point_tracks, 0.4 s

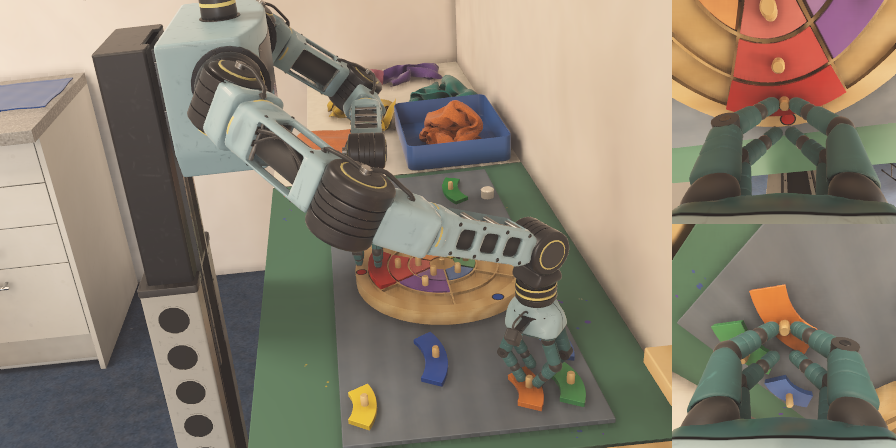R 307 226 1208, 10 89 45, -81 -19 56, 10, tips 19 -12 131, 19 14 131, -19 14 131, -19 -13 131. L 64 65 1515, 4 89 45, -12 45 -89, 9, tips 19 12 131, 19 -12 131, -19 -9 130, -19 9 130. Base. Camera 812, -10 -89 -45
0: (534.7, 304.0, 1.153)
1: (543.1, 372.0, 1.199)
2: (524.5, 366.2, 1.216)
3: (0.019, -0.012, 0.131)
4: (0.019, 0.014, 0.131)
5: (-0.019, 0.014, 0.131)
6: (-0.019, -0.013, 0.131)
10: (366.9, 200.3, 1.461)
11: (367.5, 260.0, 1.502)
12: (368.8, 252.9, 1.528)
13: (0.019, 0.012, 0.131)
14: (0.019, -0.012, 0.131)
15: (-0.019, -0.009, 0.130)
16: (-0.019, 0.009, 0.130)
base: (0.000, 0.000, 0.000)

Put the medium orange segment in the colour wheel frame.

0: (534.1, 296.9, 1.148)
1: (539.4, 364.5, 1.197)
2: (527.1, 360.7, 1.208)
3: (0.019, -0.004, 0.128)
4: (0.019, 0.001, 0.126)
5: (-0.019, 0.002, 0.127)
6: (-0.019, -0.001, 0.126)
10: (357.9, 204.5, 1.464)
11: (365.4, 262.4, 1.509)
12: (366.2, 257.2, 1.526)
13: (0.019, 0.010, 0.130)
14: (0.019, -0.010, 0.131)
15: (-0.019, -0.010, 0.130)
16: (-0.019, 0.010, 0.130)
